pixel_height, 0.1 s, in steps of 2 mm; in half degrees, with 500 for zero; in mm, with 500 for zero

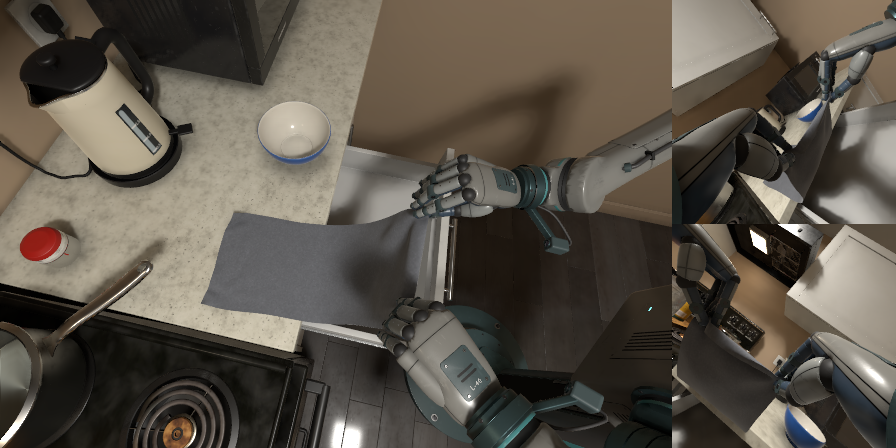R 150 415 202, -77 64 -4, -64 -77 -3, 0, tips 15 42 123, 21 53 121, 4 49 124, -13 47 120, -28 49 106. L 110 414 49, -27 88 40, 51 48 -71, 0, tips 17 -46 122, 21 -61 122, 3 -49 124, -13 -49 120, -28 -51 106. Camera 1480, 4 92 39, 100 -5 0

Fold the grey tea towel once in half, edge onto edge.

R422210533500500500500t502521490i500490496m501492496r500500500 L405314533500500500501t500484492i500509498m502507497r500499500l500499501
